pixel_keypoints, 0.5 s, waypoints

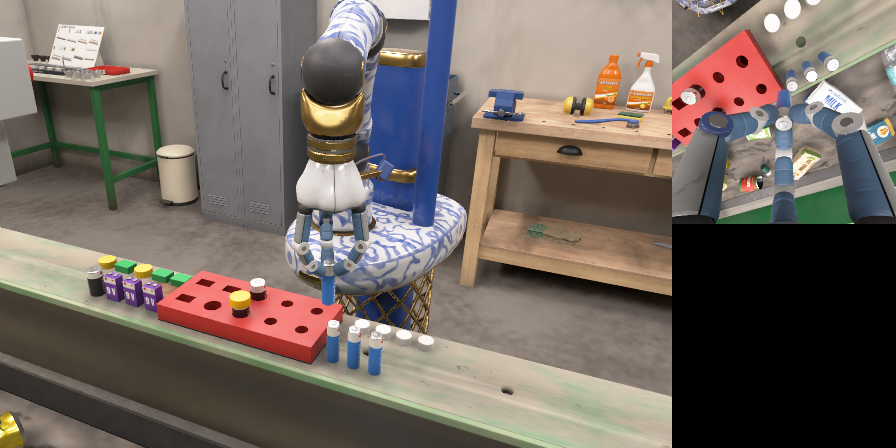R -9 53 716, -3 91 42, 12 42 -90, 13, tips 0 -15 145, 13 7 145, -12 7 145. Base. Camera 492, 2 -91 -40

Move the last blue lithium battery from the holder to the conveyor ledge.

R568479454559601450562612465t500508497i488494493m512494493 B500500500
